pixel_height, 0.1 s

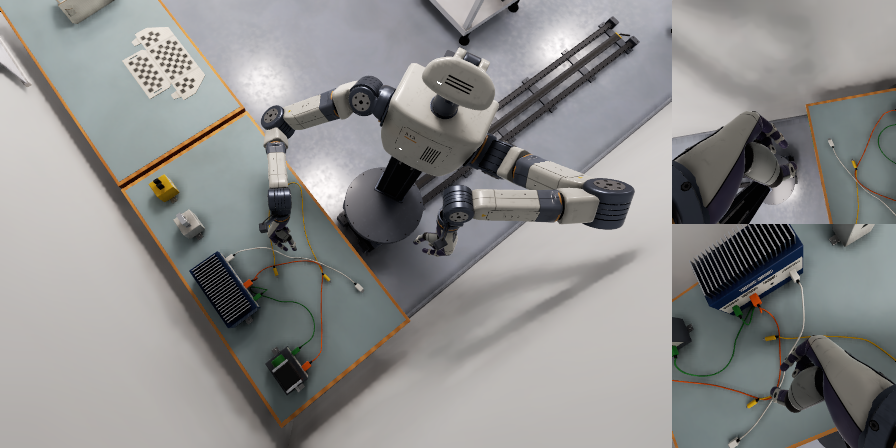R -100 1310 236, 53 61 -59, -72 69 7, 15, tips 16 25 124, 15 69 125, 6 43 74, -10 40 66, -22 39 59. L 299 1044 196, -51 86 3, -72 -45 53, 13, tips 15 -27 124, 15 -67 126, 7 -43 74, -10 -40 66, -21 -39 59. Base. Camera 1450, 5 97 24, 100 -5 0

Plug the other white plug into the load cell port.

R298251141499485513501t500500500i500500500m500500500r500500499l500500500 L421245406500500500499t500501500i500500500m499500500r500500500l500500500 B500500500
